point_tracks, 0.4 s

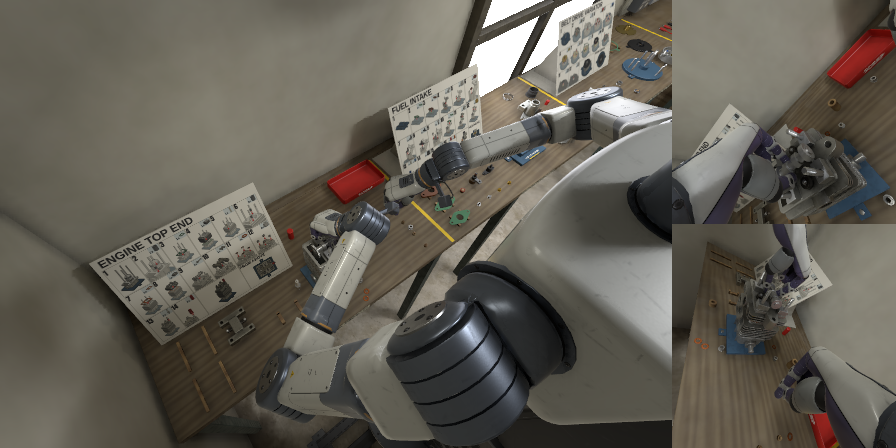R 169 -35 946, 0 54 84, -100 -3 3, 0, tips 8 53 120, 18 43 121, 6 46 65, -10 43 56, -22 42 51. L -19 45 862, -16 62 77, 59 68 -43, 5, tips 16 -32 124, 16 -61 125, 7 -45 63, -10 -43 56, -22 -42 51. Base. Camera 950, 0 -54 -84
0: (400.7, 183.9, 0.845)
1: (397.4, 210.8, 0.946)
2: (390.4, 210.5, 0.946)
3: (0.008, 0.053, 0.120)
4: (0.018, 0.043, 0.121)
5: (0.006, 0.046, 0.065)
6: (-0.010, 0.043, 0.056)
7: (-0.022, 0.042, 0.051)
10: (335.1, 210.1, 0.770)
11: (330.7, 243.6, 0.856)
12: (325.0, 236.7, 0.867)
13: (0.016, -0.032, 0.124)
14: (0.016, -0.061, 0.125)
15: (0.007, -0.045, 0.063)
16: (-0.010, -0.043, 0.056)
17: (-0.022, -0.042, 0.051)
base: (0.000, 0.000, 0.000)

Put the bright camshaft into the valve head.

0: (400.8, 184.0, 0.844)
1: (397.4, 210.8, 0.945)
2: (390.4, 210.6, 0.946)
3: (0.016, 0.060, 0.118)
4: (0.019, 0.037, 0.118)
5: (0.006, 0.046, 0.063)
6: (-0.011, 0.043, 0.056)
10: (334.9, 211.4, 0.773)
11: (329.9, 243.9, 0.861)
12: (325.5, 238.5, 0.870)
13: (0.017, -0.045, 0.120)
14: (0.018, -0.048, 0.121)
15: (0.007, -0.044, 0.063)
17: (-0.021, -0.042, 0.051)
